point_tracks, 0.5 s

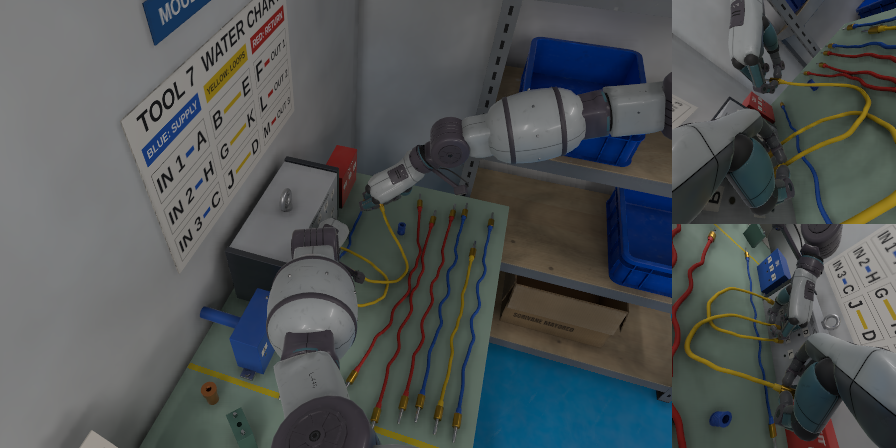R 103 -51 1222, -18 31 93, -92 30 -27, 1, tips 23 41 133, 27 70 135, 9 56 78. L -26 83 1181, -20 52 83, -32 76 -56, 0, tips 25 -43 134, 28 -67 136, 9 -56 79. Base. Camera 961, 0 -68 -73
0: (390.6, 183.8, 1.110)
1: (380.8, 201.3, 1.225)
2: (373.1, 203.7, 1.219)
3: (0.023, 0.041, 0.133)
4: (0.027, 0.070, 0.135)
5: (0.009, 0.056, 0.078)
10: (334.2, 232.4, 1.081)
11: (322.6, 261.3, 1.175)
12: (325.4, 254.5, 1.186)
13: (0.025, -0.043, 0.134)
14: (0.028, -0.067, 0.136)
15: (0.009, -0.056, 0.079)
base: (0.000, 0.000, 0.000)

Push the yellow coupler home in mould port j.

0: (390.7, 183.0, 1.108)
1: (380.6, 200.5, 1.223)
2: (373.3, 202.8, 1.218)
3: (0.025, 0.054, 0.128)
4: (0.030, 0.055, 0.125)
10: (334.6, 233.1, 1.082)
11: (321.9, 264.5, 1.171)
12: (326.8, 252.9, 1.190)
13: (0.024, -0.034, 0.133)
14: (0.026, -0.083, 0.135)
15: (0.009, -0.055, 0.093)
